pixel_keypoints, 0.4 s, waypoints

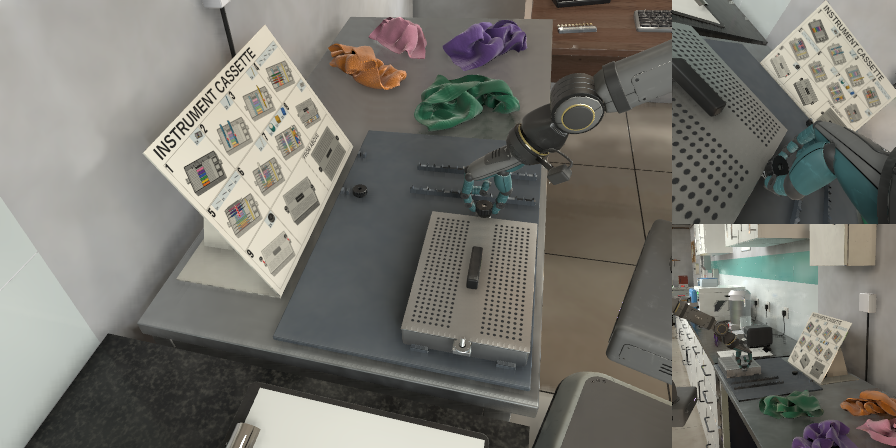R 238 -28 862, 10 74 66, -95 -13 29, 13, tips 12 21 105, 14 54 105, 5 38 58. Base. Camera 642, -11 -74 -67

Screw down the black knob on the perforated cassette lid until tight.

R651381499657475498633471500t492497500i508503500m500500499
